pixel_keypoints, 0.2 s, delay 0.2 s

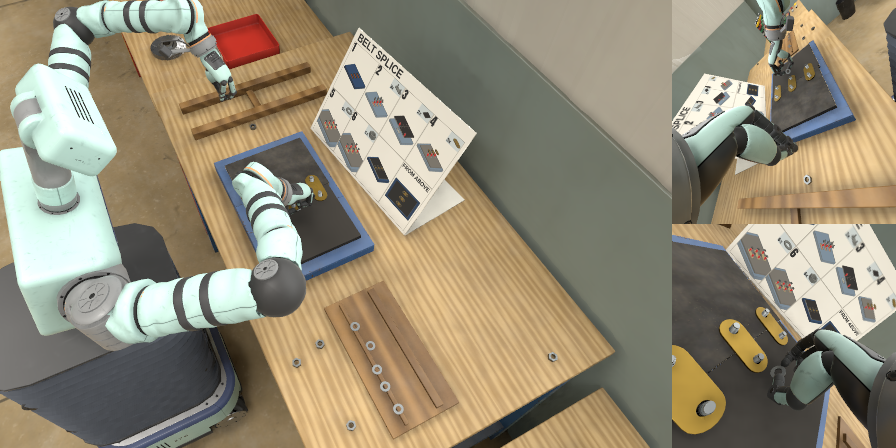R -86 -32 1192, -1 56 83, 83 -46 32, 7, tips 14 25 90, 15 51 92, 5 38 54. L -278 -315 1270, -2 55 83, -78 -53 34, 0, tips 11 -40 102, 18 -37 104, 3 -41 105. Base. Camera 1887, 0 -55 -83

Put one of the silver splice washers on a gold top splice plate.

R453417513453468513461462511t500503499i501495498m500500500 L379250500385307500390312500t504493497i499504498m501504498 B500500500
